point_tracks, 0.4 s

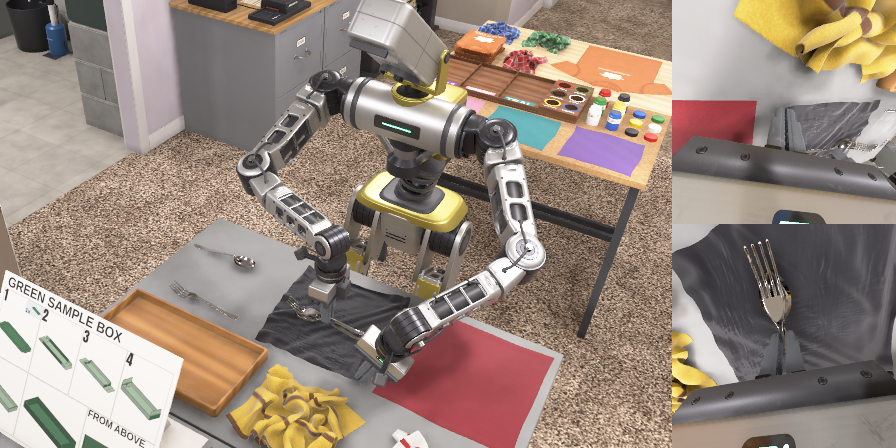R -19 206 1560, -5 80 59, 45 -51 73, 7. L 56 316 1447, -40 58 71, -76 -64 10, 2. Base. Camera 1952, 5 -80 -59
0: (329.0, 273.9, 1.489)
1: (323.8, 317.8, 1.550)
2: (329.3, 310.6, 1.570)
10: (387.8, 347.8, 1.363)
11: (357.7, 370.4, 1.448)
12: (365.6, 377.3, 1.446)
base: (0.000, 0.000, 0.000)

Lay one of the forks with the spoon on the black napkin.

0: (329.7, 274.7, 1.491)
1: (325.1, 317.6, 1.554)
2: (329.2, 312.3, 1.569)
10: (387.9, 347.8, 1.363)
11: (358.1, 370.7, 1.448)
12: (365.3, 377.0, 1.446)
